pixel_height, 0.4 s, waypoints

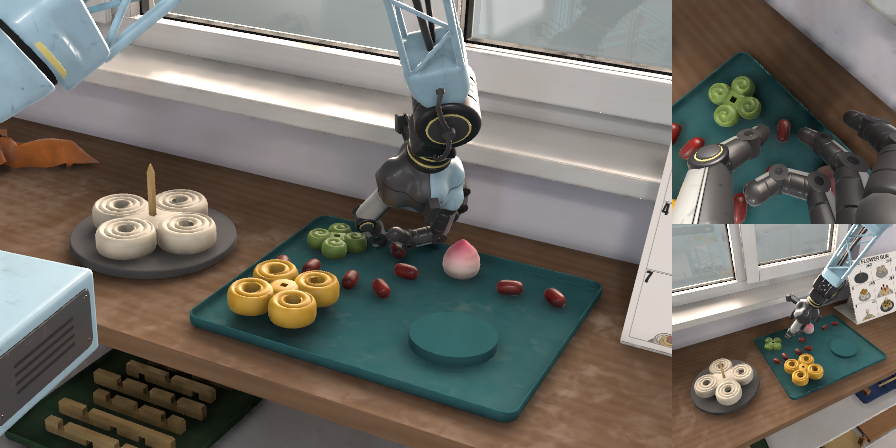R 108 672 1412, -12 87 48, 97 0 24, 37, tips 0 -31 176, 30 83 171, 0 29 178, -30 -25 119. Camera 716, 1 42 91, 100 -2 0

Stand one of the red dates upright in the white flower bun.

R399243028500500500499t500500500i500504500m500500500r500500500
